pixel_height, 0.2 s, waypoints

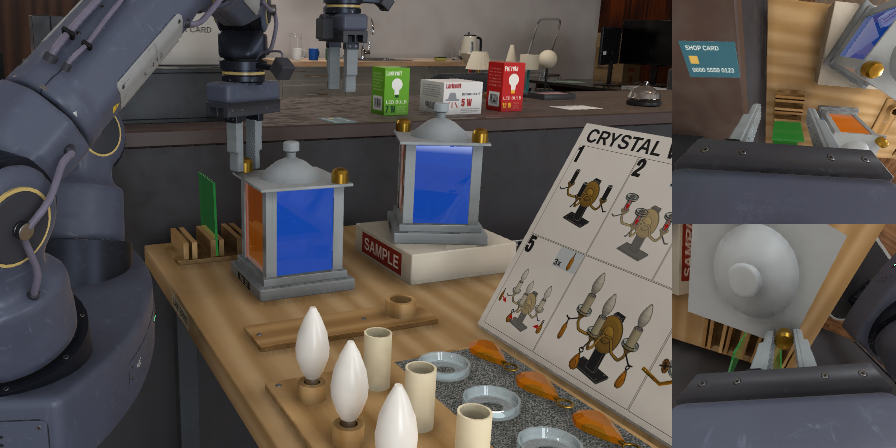R -135 202 1120, 0 100 0, -62 0 -78, 24. L 11 99 1356, 0 100 0, 40 0 -92, 60. Base. Camera 382, 0 26 97, 100 -2 0

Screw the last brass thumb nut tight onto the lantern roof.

R243163177500491500514 L340083282 B500500500
